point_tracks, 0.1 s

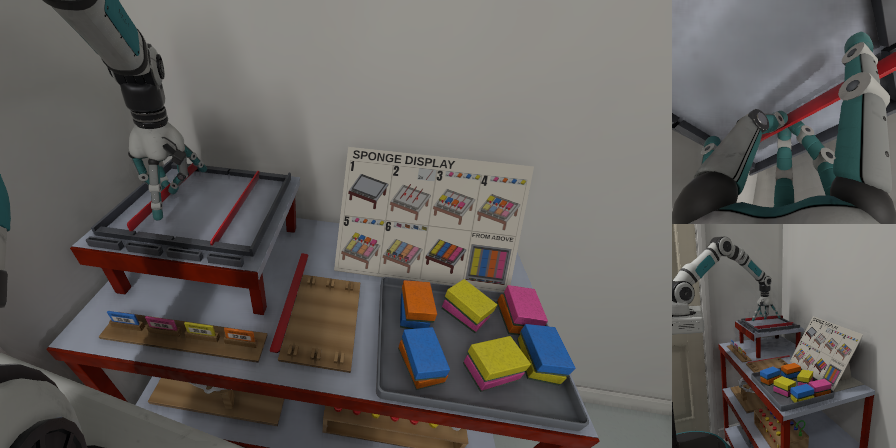R -370 -81 723, -10 77 63, -98 -17 5, 2, tips 0 -6 146, 96 -31 142, 7 8 148, -5 8 148, -96 -31 142. Base. Camera 596, 5 -78 -62
0: (154.6, 135.9, 0.647)
1: (172.9, 187.3, 0.722)
2: (163.6, 185.7, 0.723)
3: (0.000, -0.006, 0.146)
4: (0.096, -0.031, 0.142)
5: (0.007, 0.008, 0.148)
6: (-0.005, 0.008, 0.148)
7: (-0.096, -0.031, 0.142)
base: (0.000, 0.000, 0.000)

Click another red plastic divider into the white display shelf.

0: (155.8, 136.4, 0.647)
1: (173.2, 187.6, 0.723)
2: (164.6, 186.1, 0.724)
3: (0.000, 0.008, 0.137)
4: (0.096, -0.031, 0.143)
5: (-0.004, -0.003, 0.139)
6: (0.006, -0.007, 0.137)
7: (-0.096, -0.031, 0.143)
